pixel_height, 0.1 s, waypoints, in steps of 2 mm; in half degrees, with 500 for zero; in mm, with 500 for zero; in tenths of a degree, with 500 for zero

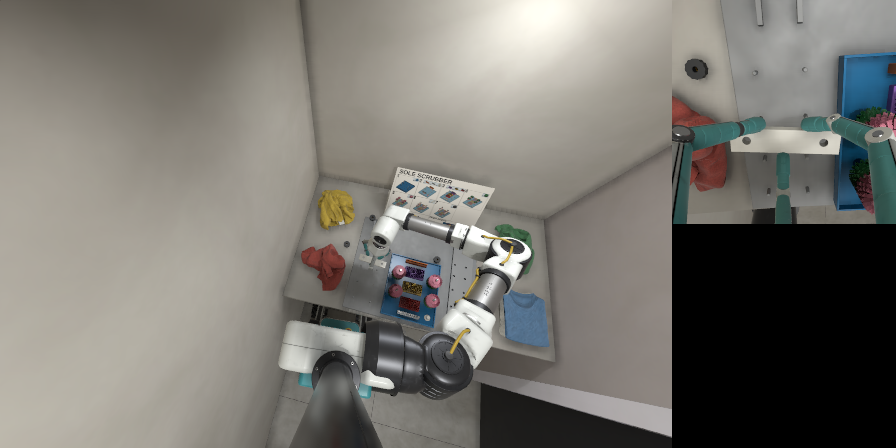R 157 1132 329, -2 100 -4, 65 -2 -76, 41, tips 0 -29 200, 24 14 200, -21 11 201. Base. Camera 2031, 0 92 40, 100 0 0

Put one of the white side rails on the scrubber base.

R375259462500529500485t500502500i499500500m504497499 B500499500
